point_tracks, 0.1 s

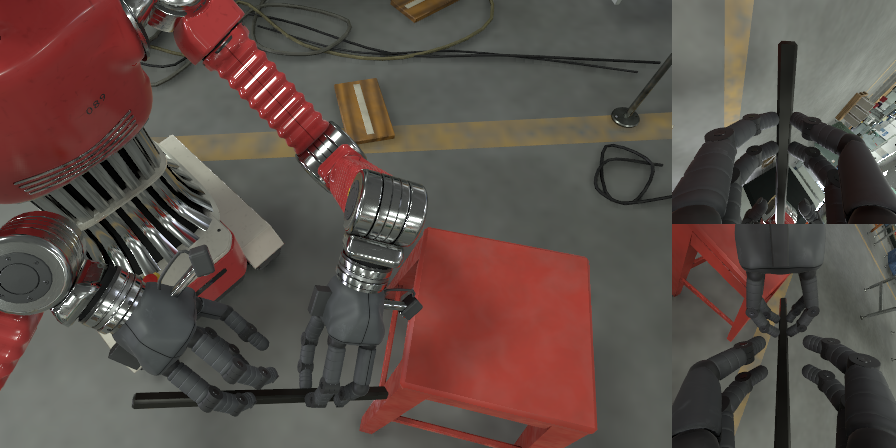R -94 160 474, 70 55 46, 31 35 -88, 38, tips 18 -26 147, 18 28 147, -18 28 147, -18 -27 147. L -15 201 519, -28 92 27, 31 35 -88, 9, tips 19 13 146, 18 -13 146, -18 -13 146, -18 12 146. Camera 1131, -3 -49 -87
0: (153.6, 319.4, 0.419)
1: (247.1, 351.0, 0.500)
2: (254.0, 385.2, 0.449)
3: (0.018, -0.026, 0.147)
4: (0.018, 0.028, 0.147)
5: (-0.018, 0.028, 0.147)
6: (-0.018, -0.027, 0.147)
10: (351.5, 302.2, 0.486)
11: (326.3, 396.7, 0.506)
12: (319.4, 379.8, 0.532)
13: (0.019, 0.013, 0.146)
14: (0.018, -0.013, 0.146)
15: (-0.018, -0.013, 0.146)
16: (-0.018, 0.012, 0.146)

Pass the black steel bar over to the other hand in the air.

0: (173.6, 332.5, 0.433)
1: (263.2, 363.9, 0.508)
2: (269.7, 391.2, 0.467)
3: (0.018, -0.023, 0.146)
4: (0.018, 0.022, 0.145)
5: (-0.018, 0.022, 0.145)
6: (-0.018, -0.022, 0.145)
10: (351.9, 301.6, 0.486)
11: (325.0, 393.5, 0.509)
12: (320.3, 382.0, 0.527)
13: (0.019, -0.009, 0.134)
14: (0.018, 0.018, 0.128)
15: (-0.018, 0.020, 0.127)
16: (-0.018, -0.018, 0.128)
